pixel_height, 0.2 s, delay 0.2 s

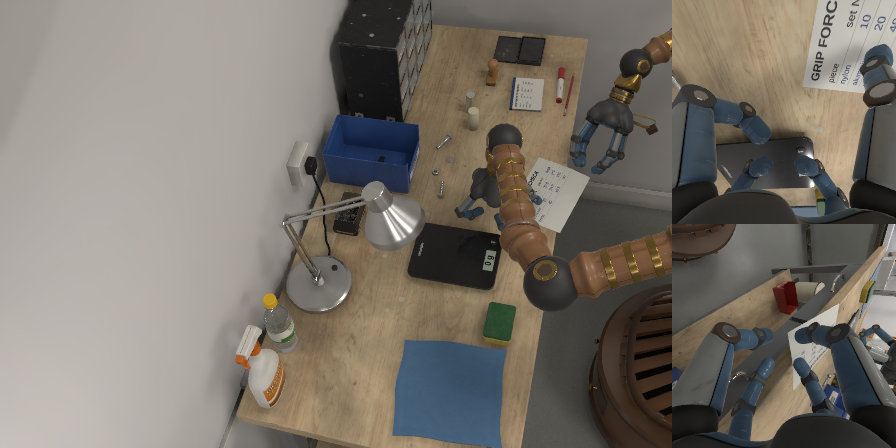R 472 1702 1364, -44 67 -60, -85 -53 4, 50, tips 0 -35 179, 34 0 179, 0 35 179, -34 0 178. L 188 1673 1195, -8 100 -3, 95 8 32, 148, tips 0 133 168, 34 0 132, 0 -35 132, -34 0 132. Camera 1710, -10 81 58, 99 13 0

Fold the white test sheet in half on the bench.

R589163008500500500501i500500500m500500500r500500500 L481223036500506500499t500500500i500500500m500500500r500500500
